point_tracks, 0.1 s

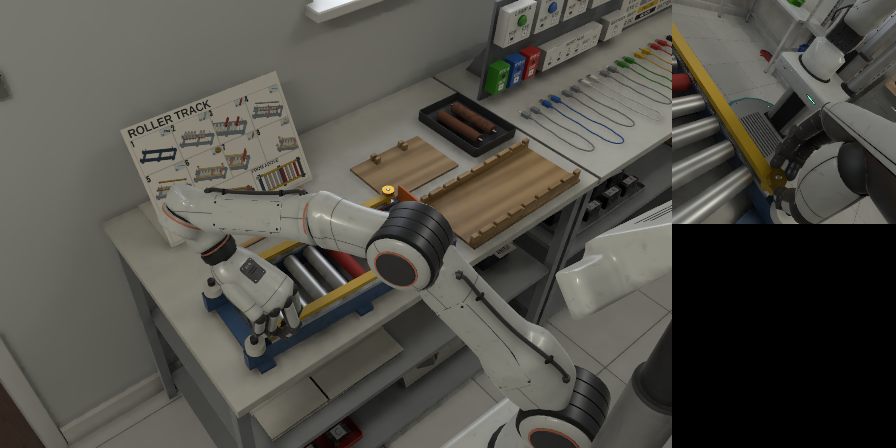R -123 191 1227, 1 71 71, 88 33 -34, 14, tips 13 49 175, 35 87 178, 8 83 175, -14 59 82, -30 58 74. Base. Camera 1106, 0 -72 -70
0: (266.5, 281.7, 1.142)
1: (264.3, 317.7, 1.233)
2: (279.1, 324.5, 1.222)
3: (0.013, 0.049, 0.175)
4: (0.035, 0.087, 0.178)
5: (0.008, 0.083, 0.175)
6: (-0.014, 0.059, 0.082)
7: (-0.030, 0.058, 0.074)
base: (0.000, 0.000, 0.000)

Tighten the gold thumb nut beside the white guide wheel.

0: (267.9, 281.5, 1.143)
1: (268.7, 319.0, 1.232)
2: (276.3, 324.3, 1.223)
3: (0.027, 0.074, 0.166)
4: (0.031, 0.075, 0.173)
5: (0.008, 0.078, 0.173)
6: (-0.014, 0.059, 0.080)
7: (-0.030, 0.058, 0.073)
